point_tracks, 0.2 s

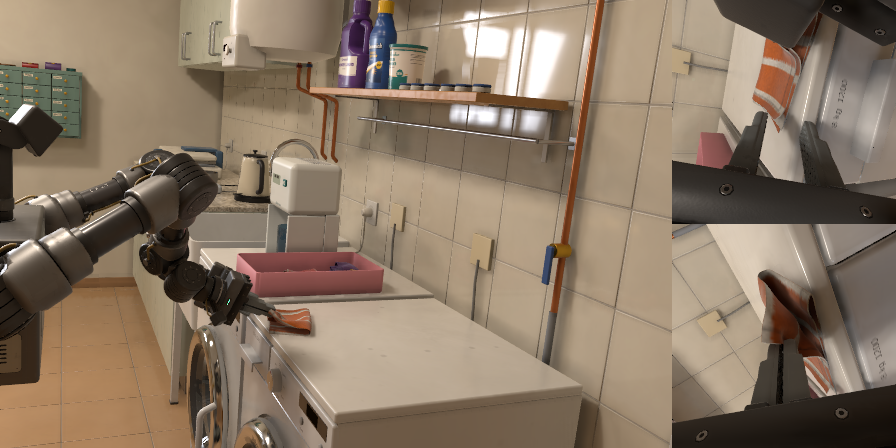R -155 199 1514, 83 35 44, -48 85 22, 2. L -210 195 1596, 88 45 13, -46 89 3, 33. Base. Camera 1375, 8 -98 -18
0: (220.6, 293.4, 1.461)
1: (269.9, 305.4, 1.511)
2: (265.5, 313.3, 1.516)
10: (203.5, 281.4, 1.581)
11: (243.5, 312.8, 1.597)
12: (253.4, 293.6, 1.595)
base: (0.000, 0.000, 0.000)

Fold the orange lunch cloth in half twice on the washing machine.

0: (219.5, 295.8, 1.463)
1: (268.9, 307.6, 1.512)
2: (265.1, 314.9, 1.516)
10: (203.5, 281.5, 1.581)
11: (243.5, 312.8, 1.597)
12: (253.3, 293.6, 1.595)
